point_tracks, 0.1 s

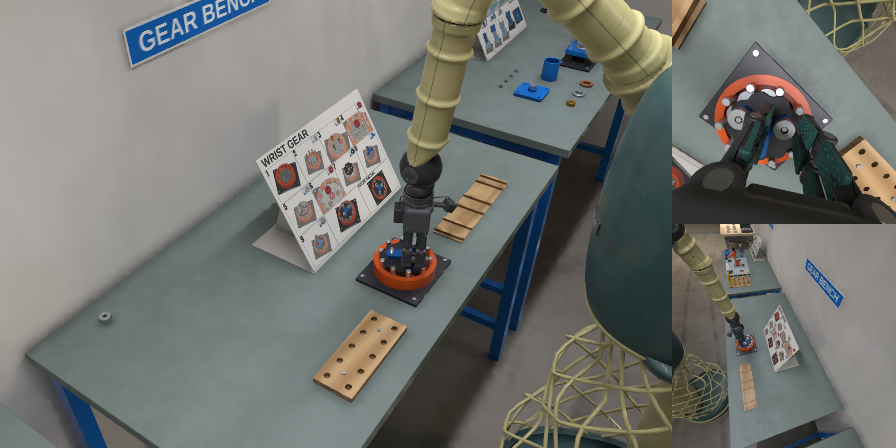R 175 66 1422, 1 79 61, -12 61 -78, 35. Base. Camera 1019, -1 -78 -62
0: (416.1, 209.6, 1.348)
1: (412.8, 244.6, 1.443)
2: (412.1, 260.3, 1.400)
base: (0.000, 0.000, 0.000)

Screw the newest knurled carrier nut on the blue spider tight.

0: (416.2, 210.0, 1.347)
1: (409.8, 244.9, 1.443)
2: (415.6, 260.6, 1.400)
